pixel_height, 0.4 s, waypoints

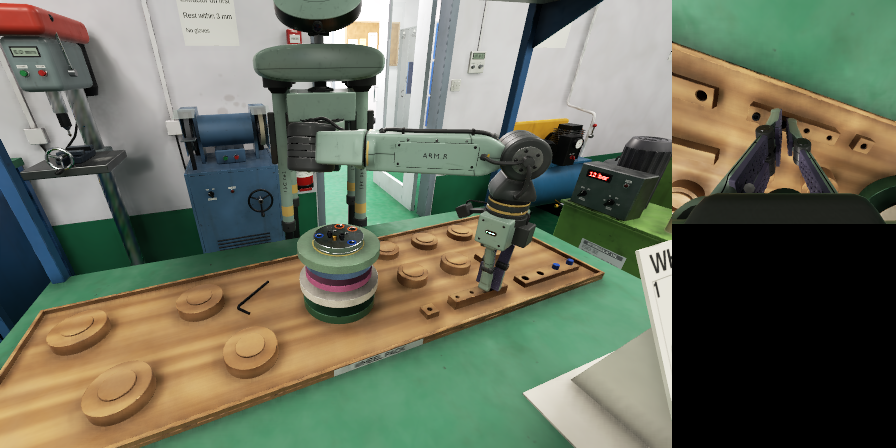R 290 370 477, 0 100 0, -76 0 -65, 5. Base. Camera 418, -1 45 89, 100 1 0

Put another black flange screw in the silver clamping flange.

R487278050500500500497
